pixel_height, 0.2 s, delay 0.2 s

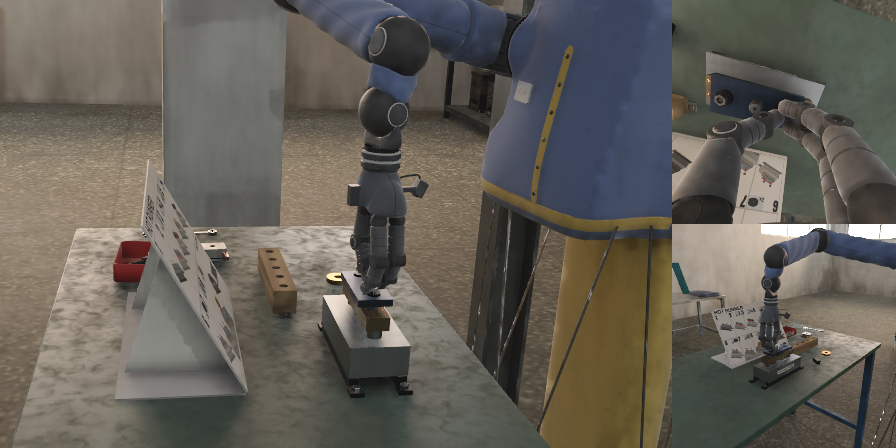R 82 447 1212, 0 100 -1, 40 -1 -92, 0, tips 0 -11 176, 15 2 176, -15 9 178. Base. Camera 604, 2 29 96, 100 -5 0

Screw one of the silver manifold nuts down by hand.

R373278155500590500501t500503499i500502501m500497499 B500500500
